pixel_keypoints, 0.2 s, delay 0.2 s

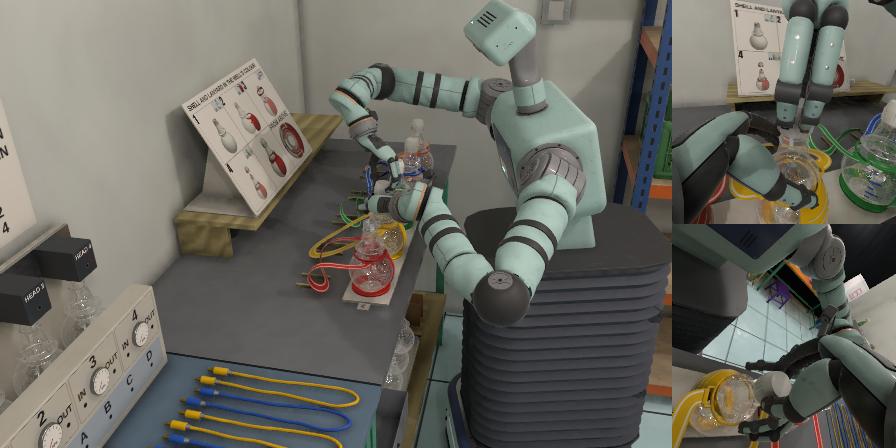R 104 -87 1465, -1 91 41, 70 30 -65, 28, tips 13 18 104, 21 58 105, 5 59 105. L 108 -30 1489, 16 21 97, 97 15 -19, 67, tips 13 0 105, 20 -79 106, 5 -80 105. Base. Camera 1596, -5 -88 -47

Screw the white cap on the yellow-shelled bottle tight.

R547365498542438500553443507t502520494i499490498m500490497 L543462505565484505530477504t500500500i500500500m500500500 B500500500
